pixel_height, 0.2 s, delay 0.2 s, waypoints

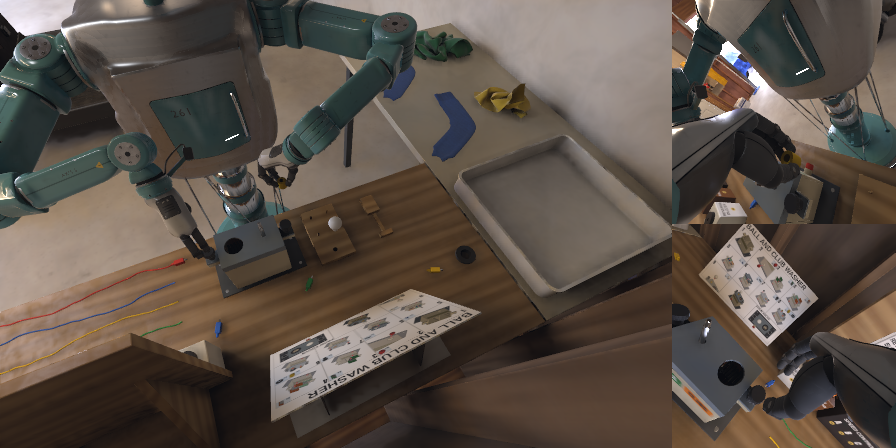R -313 629 335, 0 100 0, 50 0 -86, 46, tips 15 16 124, 24 77 125, 7 78 126. L -134 610 488, 0 100 0, 98 0 -19, 13, tips 15 -31 124, 24 -59 125, 6 -59 125. Base. Camera 863, 0 86 51, 100 0 0

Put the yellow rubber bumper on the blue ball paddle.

R197239234500500500501t500500500i500500499m500500499 L266191263500466500488t501490498i499506498m500504498 B500500500
